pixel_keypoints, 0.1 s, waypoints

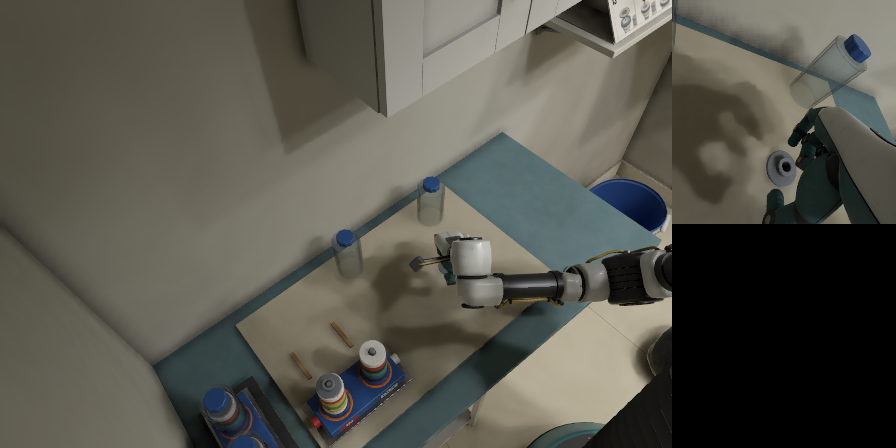R 253 99 1219, 10 60 80, -12 -79 60, 34, tips 16 13 109, 15 80 111, 6 43 74, -10 40 66, -22 39 60. Base. Camera 1965, -12 -59 -80

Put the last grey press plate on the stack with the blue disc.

R614511517614566517609543513t500500501i500500500m500500500r500500500l501500500 B500500500
